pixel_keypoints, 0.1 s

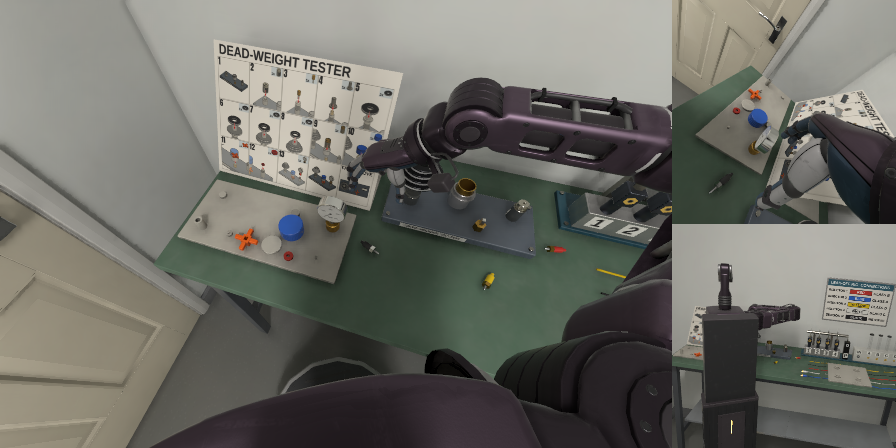R 71 -59 499, 0 54 84, -92 -34 22, 74, tips 12 -4 105, 20 82 106, 6 82 105, -9 34 56, -18 33 50. Base. Head -12 58. Camera 569, 0 -53 -85

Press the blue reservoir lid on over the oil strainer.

R508377484530464493482448481t500500500i500500500m500500500r500500500l500500500 B500500500
